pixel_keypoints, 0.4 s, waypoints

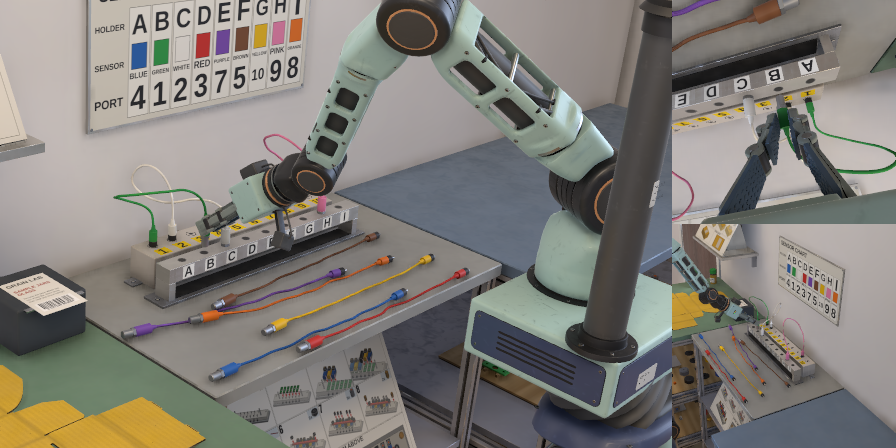R -201 -1 1827, -63 30 72, -67 25 -70, 15. Base. Camera 855, 9 -92 -39

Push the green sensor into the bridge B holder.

R419476503382506500373511506 B500500500
